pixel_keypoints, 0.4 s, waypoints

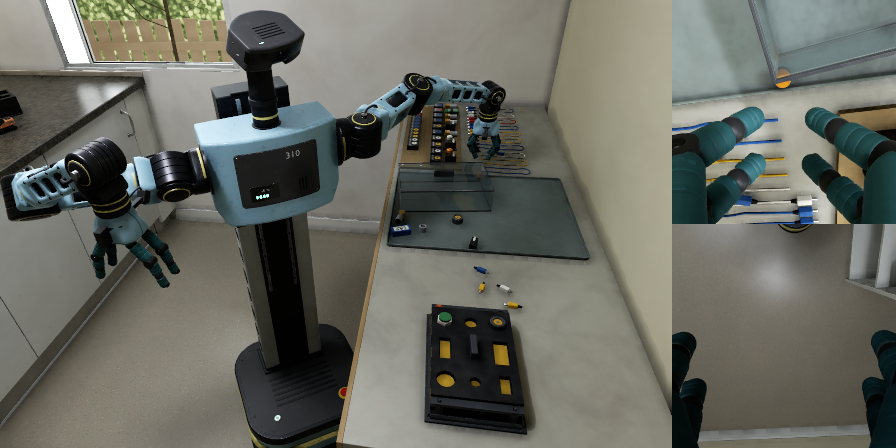R -368 85 886, 5 82 57, 97 10 -22, 112, tips 19 -66 131, 19 66 131, -19 66 131, -19 -66 131. L 510 -248 1666, 8 75 66, -95 -15 29, 26, tips 19 21 131, 19 -21 131, -19 -21 131, -19 21 131. Base. Camera 881, -5 -82 -58

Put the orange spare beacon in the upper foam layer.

R281487500271561500333574500t500500500i500500500m500500500r500500500 L646376523636418521649419522t500500500i500499500m500500500r500500500 B500500500
